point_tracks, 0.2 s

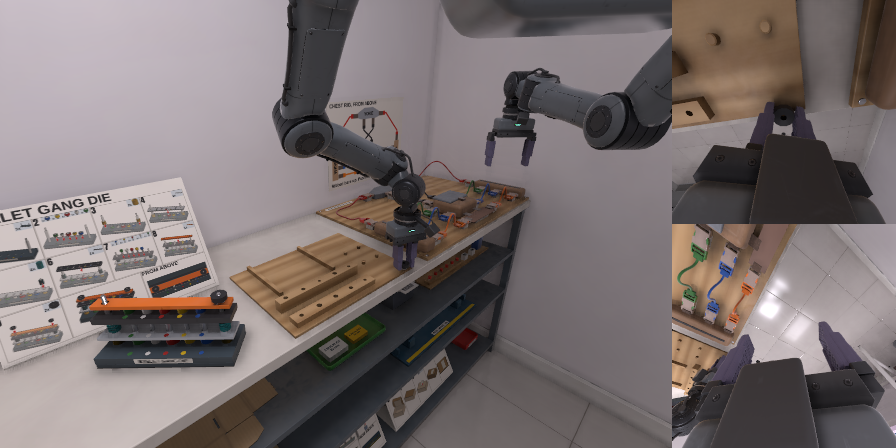R 506 -186 969, 2 92 40, 100 1 -8, 94. L 185 106 892, 2 92 40, 93 -16 32, 29. Base. Camera 490, -2 -92 -40
0: (513.6, 118.2, 0.921)
1: (485.8, 160.5, 0.974)
2: (525.7, 160.3, 0.965)
10: (405.6, 221.6, 0.844)
11: (410.6, 260.1, 0.900)
12: (395.1, 263.7, 0.884)
base: (0.000, 0.000, 0.000)

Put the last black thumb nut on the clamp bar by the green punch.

0: (513.5, 118.1, 0.921)
1: (485.7, 160.5, 0.974)
2: (525.5, 160.3, 0.965)
10: (403.8, 210.1, 0.829)
11: (407.9, 250.1, 0.884)
12: (394.2, 253.3, 0.870)
